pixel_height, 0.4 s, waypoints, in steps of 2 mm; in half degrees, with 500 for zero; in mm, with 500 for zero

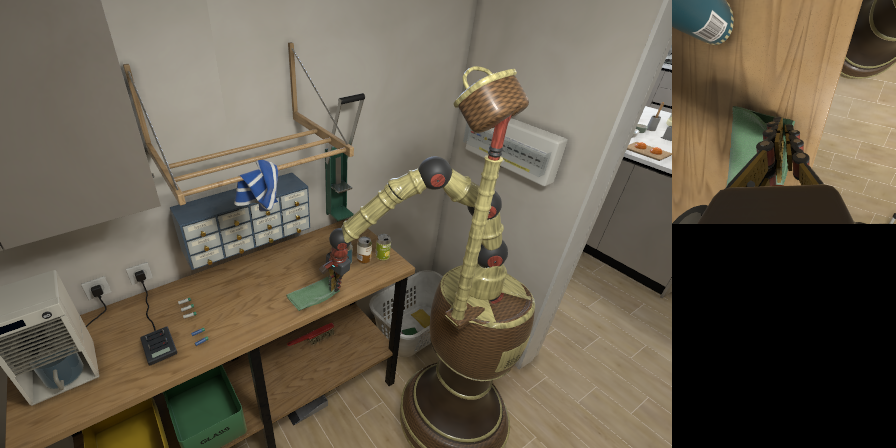R -7 1197 1257, -7 99 13, 71 14 -69, 2. Camera 2130, 0 57 82, 100 0 0

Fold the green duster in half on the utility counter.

R334286467500500500518
